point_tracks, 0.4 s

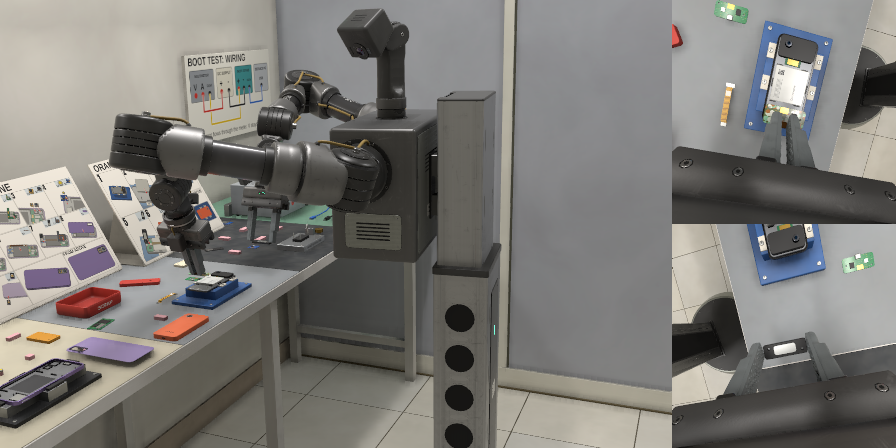R -184 32 1948, -11 99 -6, -91 -7 41, 51. L -310 99 1754, 17 83 53, 91 7 -41, 8. Base. Camera 1396, -3 -97 -24
0: (266.2, 188.0, 1.956)
1: (273.2, 237.2, 1.934)
2: (248.4, 234.9, 1.963)
10: (181.2, 222.8, 1.691)
11: (201.1, 268.2, 1.749)
12: (190.7, 267.0, 1.760)
base: (0.000, 0.000, 0.000)

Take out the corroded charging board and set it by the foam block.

0: (266.1, 188.0, 1.956)
1: (270.3, 237.0, 1.937)
2: (251.1, 235.2, 1.960)
10: (173.0, 223.4, 1.682)
11: (191.9, 268.8, 1.742)
12: (184.2, 267.9, 1.750)
